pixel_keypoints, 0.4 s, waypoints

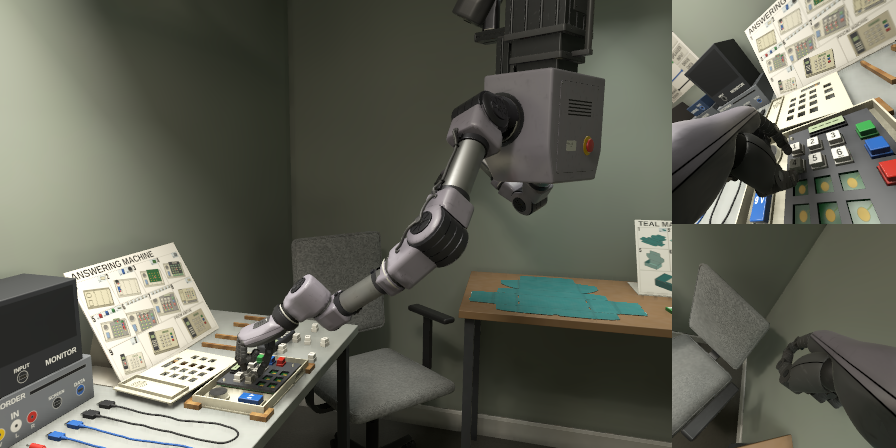R 450 -119 2027, 1 99 14, -66 -10 74, 0, tips 33 78 94, 26 110 121, 5 40 64, -11 37 59, -27 36 54. L -191 327 1161, -14 97 19, 99 14 4, 11, tips 15 -28 125, 22 -65 125, 5 -44 74, -11 -40 66, -27 -38 60. Base. Camera 543, -1 -99 -14

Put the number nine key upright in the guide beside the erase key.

R612409500t500500500i500500500m500500500r500500500l500500500 L422638500420713500410710500t500500500i500500500m500500500r500500500l500500500 B500500500
